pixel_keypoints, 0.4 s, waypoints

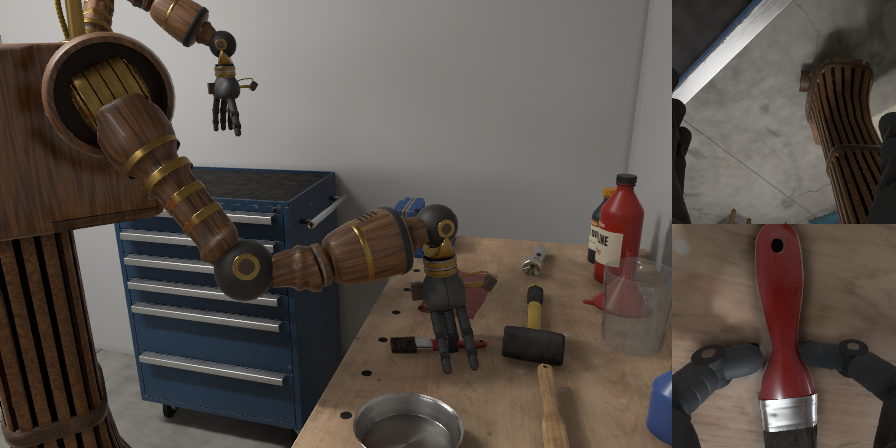R 210 227 1028, 14 97 22, 1 22 -98, 22, tips 0 -22 129, 23 102 129, 0 18 130, -23 102 129. L -312 -282 1624, 3 95 30, 45 25 -86, 126, tips 0 76 145, 23 -74 147, 0 -74 147, -23 -74 147. Camera 534, -3 -95 -30

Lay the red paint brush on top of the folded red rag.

R605590500610675496612686504t500503499i500499501m500495500r500499501 L390293500
